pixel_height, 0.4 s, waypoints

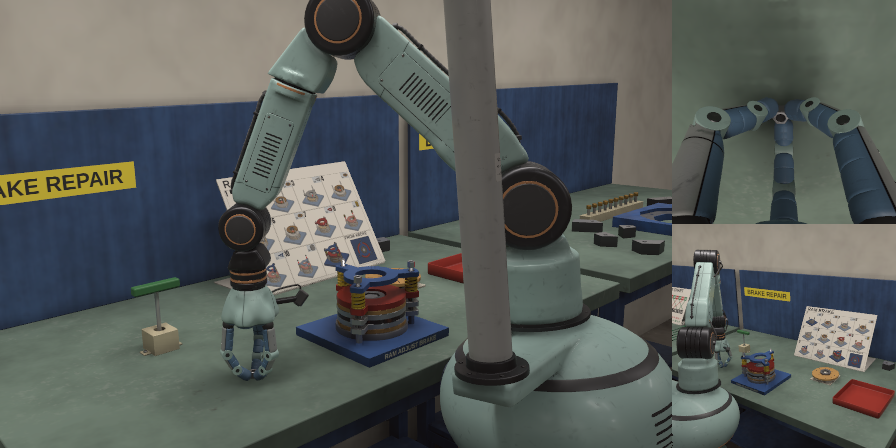R -151 476 1043, 0 100 0, -13 0 -99, 8, tips 0 -14 146, 8 4 146, -11 6 146. Base. Camera 491, -1 21 98, 100 3 0

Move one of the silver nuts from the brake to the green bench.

R253369016500500500503t500498500i502501500m498501500 B500500500
